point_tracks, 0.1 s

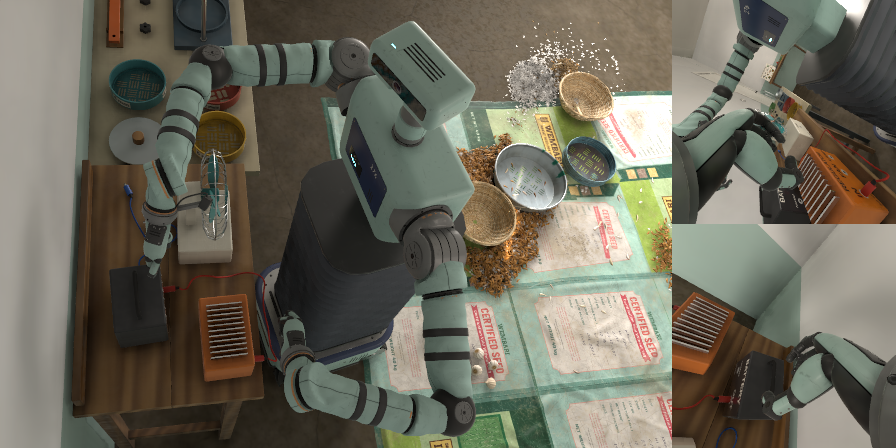R -357 70 1258, -15 37 91, -27 87 -40, 30, tips 13 10 100, 13 69 92, 5 37 62. L -110 227 1256, -44 19 88, -2 97 -23, 14, tips 14 -21 90, 14 -58 92, 6 -37 62. Base. Camera 1469, 20 -45 -87
0: (154.2, 236.4, 1.148)
1: (165.6, 246.1, 1.268)
2: (156.1, 268.2, 1.248)
3: (0.013, 0.010, 0.100)
4: (0.013, 0.069, 0.092)
5: (0.005, 0.037, 0.062)
10: (304.3, 331.7, 1.150)
11: (280.7, 342.4, 1.252)
12: (281.4, 325.6, 1.259)
13: (0.014, -0.021, 0.090)
14: (0.014, -0.058, 0.092)
15: (0.006, -0.037, 0.062)
base: (0.000, 0.000, 0.000)

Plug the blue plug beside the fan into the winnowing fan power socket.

0: (138.3, 221.3, 1.176)
1: (147.8, 231.9, 1.295)
2: (141.0, 253.3, 1.276)
3: (0.013, 0.011, 0.091)
4: (0.013, 0.063, 0.091)
5: (0.005, 0.036, 0.063)
10: (304.3, 331.7, 1.150)
11: (280.7, 342.5, 1.252)
12: (281.4, 325.6, 1.259)
14: (0.014, -0.059, 0.091)
